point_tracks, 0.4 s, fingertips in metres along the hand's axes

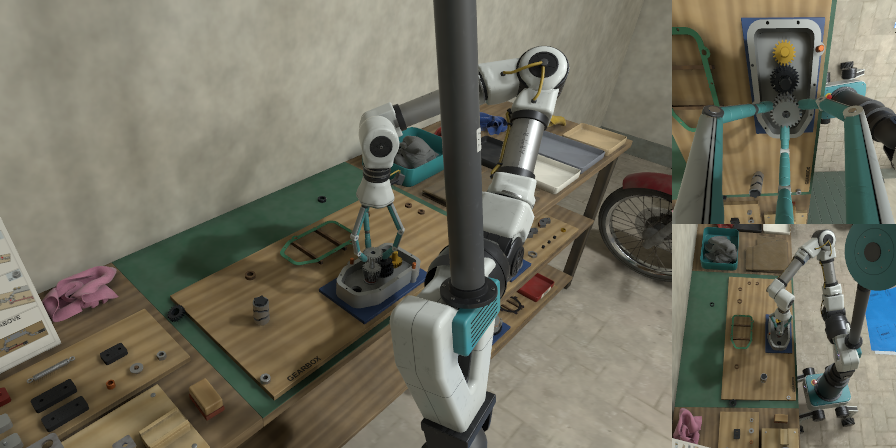R 85 68 1236, -1 84 54, 24 53 -81, 40, tips 0 -25 198, 26 15 199, -21 14 199. Base. Camera 872, 3 -83 -56
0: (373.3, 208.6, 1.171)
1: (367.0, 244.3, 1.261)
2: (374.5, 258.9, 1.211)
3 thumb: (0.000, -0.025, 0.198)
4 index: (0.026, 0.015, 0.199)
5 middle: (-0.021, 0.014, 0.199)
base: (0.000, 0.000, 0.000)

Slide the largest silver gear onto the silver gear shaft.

0: (373.0, 209.2, 1.172)
1: (367.5, 246.7, 1.256)
2: (373.1, 257.7, 1.218)
3 thumb: (0.001, -0.013, 0.195)
4 index: (-0.005, 0.002, 0.187)
5 middle: (0.006, 0.006, 0.190)
